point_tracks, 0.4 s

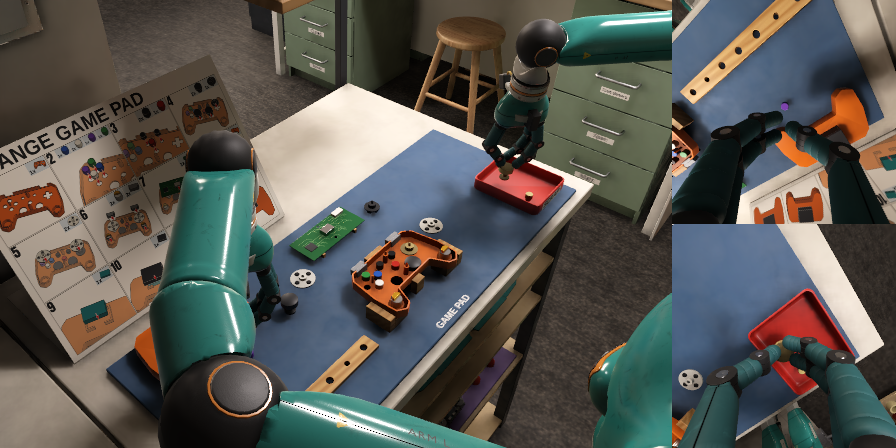R 306 -118 1108, 0 65 76, 96 -20 17, 5, tips 0 -12 145, 12 7 145, -12 13 147. L -119 115 803, 0 75 66, -98 12 -13, 2, tips 0 10 145, 12 -9 147, -12 -9 147. Base. Camera 720, 0 -75 -66
0: (522.1, 103.7, 1.017)
1: (500.1, 158.4, 1.106)
2: (512.9, 155.8, 1.110)
3: (0.000, -0.012, 0.145)
4: (0.012, 0.007, 0.145)
5: (-0.012, 0.013, 0.147)
10: (232.7, 243.6, 0.725)
11: (234.2, 312.7, 0.802)
12: (251.6, 310.3, 0.805)
13: (0.000, 0.010, 0.145)
14: (0.012, -0.009, 0.147)
15: (-0.012, -0.009, 0.147)
base: (0.000, 0.000, 0.000)

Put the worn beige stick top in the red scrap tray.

0: (520.2, 110.5, 1.024)
1: (499.8, 163.9, 1.114)
2: (510.0, 161.9, 1.117)
3: (0.000, -0.009, 0.144)
5: (-0.012, 0.010, 0.145)
10: (232.8, 243.6, 0.725)
11: (234.1, 312.7, 0.802)
12: (251.8, 310.3, 0.805)
15: (-0.012, -0.010, 0.146)
